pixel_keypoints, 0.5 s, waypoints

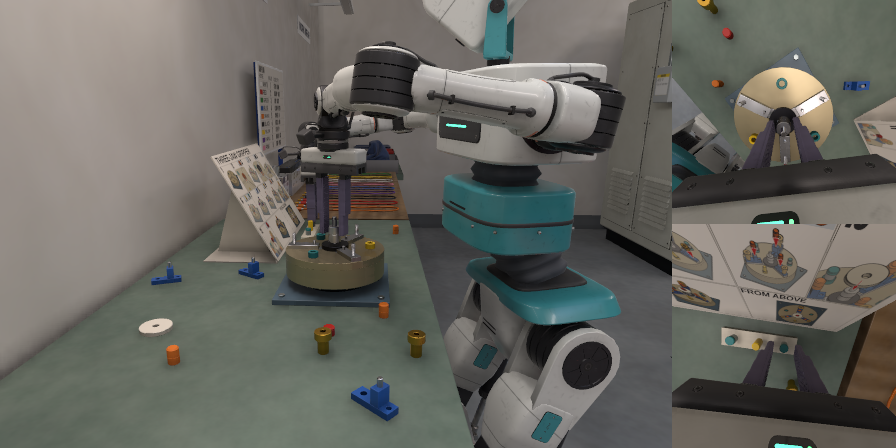R -73 -24 1431, 2 97 24, 8 -25 97, 38. L -4 9 966, 1 97 25, -87 -11 47, 34. Base. Camera 1192, -1 -97 -24

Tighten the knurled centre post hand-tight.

R475430500 L496420501485505491510505511 B500500500
